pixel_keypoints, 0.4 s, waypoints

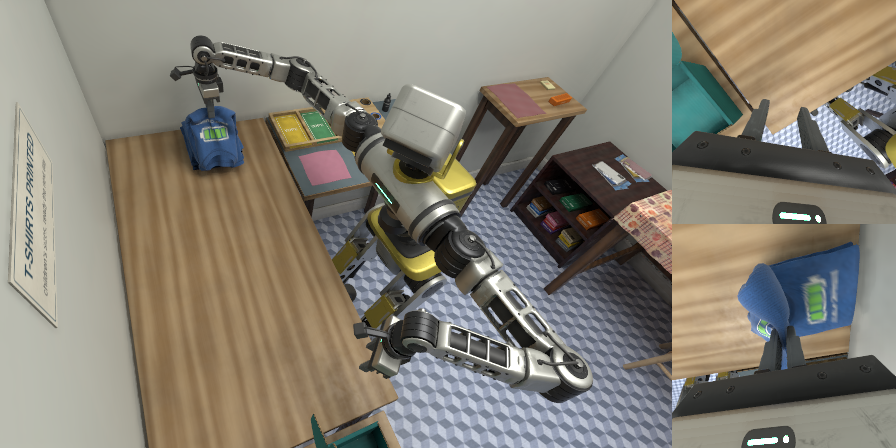R -403 -359 1256, -15 61 78, -41 -76 51, 8. L 73 298 876, -38 49 79, 35 -71 61, 40. Base. Camera 1028, 15 -61 -78

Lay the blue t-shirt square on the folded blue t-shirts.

R367293583371337586369331580 L558676500 B500500500
